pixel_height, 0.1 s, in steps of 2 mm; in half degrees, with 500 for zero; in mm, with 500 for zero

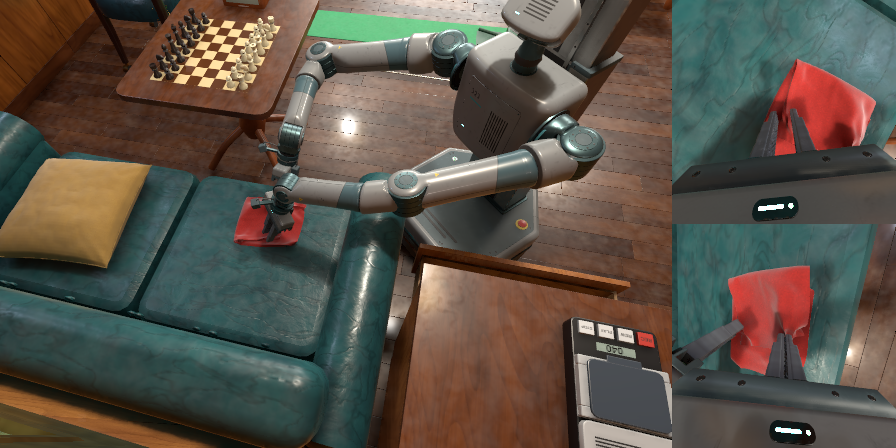R -253 1117 725, -27 88 -39, 21 45 87, 2. L -281 1119 598, -40 91 -9, -45 -11 88, 24. Camera 1604, -4 87 49, 100 5 0

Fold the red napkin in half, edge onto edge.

R278202243500500500498 L267235238
